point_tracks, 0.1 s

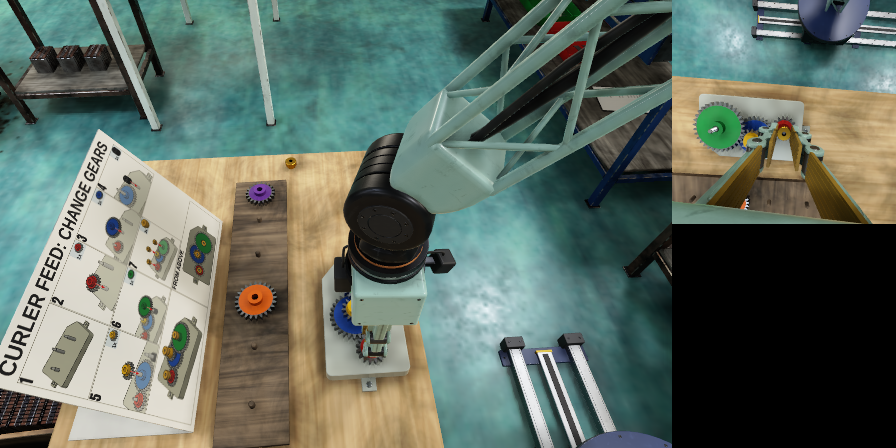R 60 179 674, 1 62 78, 0 78 -62, 25. Base. Camera 719, -1 -62 -78
0: (378.0, 299.1, 0.579)
1: (371.6, 322.0, 0.687)
2: (373.2, 348.5, 0.660)
base: (0.000, 0.000, 0.000)

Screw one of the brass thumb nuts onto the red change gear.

0: (377.9, 299.4, 0.580)
1: (371.7, 324.6, 0.686)
2: (373.0, 346.3, 0.663)
